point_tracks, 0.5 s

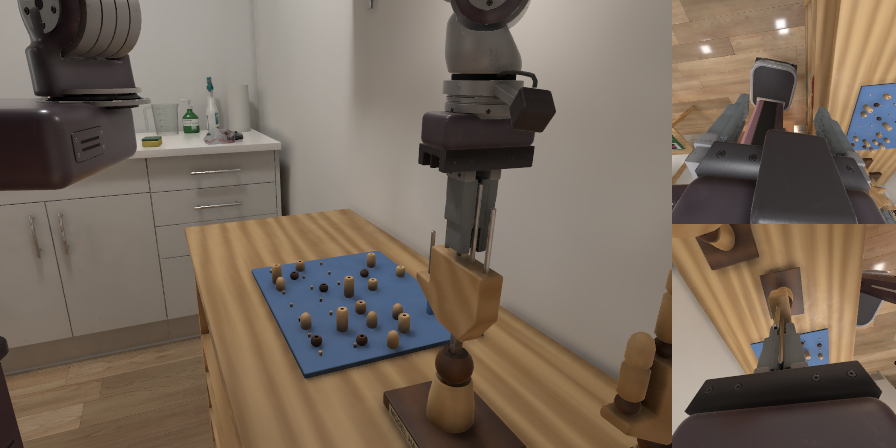R 132 13 452, -1 95 31, -95 9 -30, 9. L -470 -156 861, 0 95 31, 100 -3 7, 94. Base. Camera 394, 0 -95 -31
0: (478.2, 114.4, 0.415)
1: (477.7, 234.8, 0.457)
2: (453.3, 237.8, 0.448)
10: (79.2, 75.9, 0.824)
11: (121.0, 141.3, 0.865)
12: (59.5, 142.1, 0.857)
base: (0.000, 0.000, 0.000)

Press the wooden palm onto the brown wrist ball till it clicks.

0: (477.1, 116.9, 0.417)
1: (473.5, 236.9, 0.458)
2: (456.5, 239.0, 0.452)
10: (79.1, 75.9, 0.824)
11: (121.0, 141.2, 0.865)
12: (59.5, 142.1, 0.857)
base: (0.000, 0.000, 0.001)
